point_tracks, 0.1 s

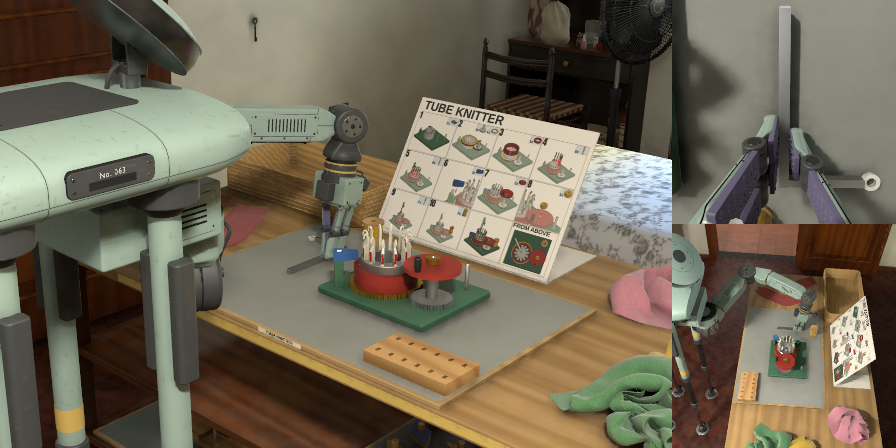R -11 46 1999, -12 97 22, -74 -24 62, 9. Base. Camera 763, 1 -94 -34
0: (336.9, 186.9, 1.973)
1: (334.9, 248.7, 1.990)
2: (323.7, 244.9, 2.009)
base: (0.000, 0.000, 0.000)

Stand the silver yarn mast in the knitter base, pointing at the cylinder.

0: (337.0, 183.3, 1.970)
1: (333.1, 244.5, 1.990)
2: (325.5, 241.9, 2.003)
